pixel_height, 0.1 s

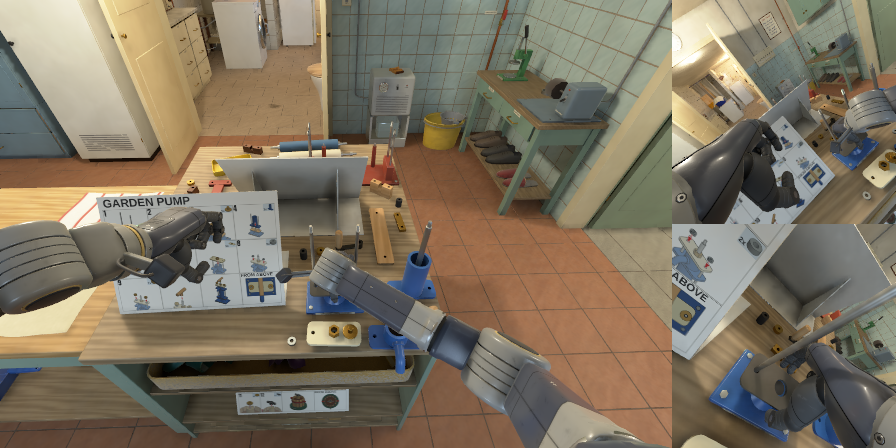R -3 656 475, 10 99 3, -3 -2 100, 65, tips 15 7 124, 23 88 126, 6 86 126, -10 40 66, -22 39 59. L -202 389 340, 17 95 26, -23 29 -93, 20, tips 17 -23 106, 17 -72 108, 6 -43 74, -10 -40 66, -21 -39 60. Base. Head 0 43. Camera 718, 0 68 73, 100 0 0

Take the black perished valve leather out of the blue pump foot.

R333284061500500500492t500504500i500496500m500494500r500500500l500500500 L212254329500500500501t500501500i500500500m500500500r500500500l500500500 B500500500
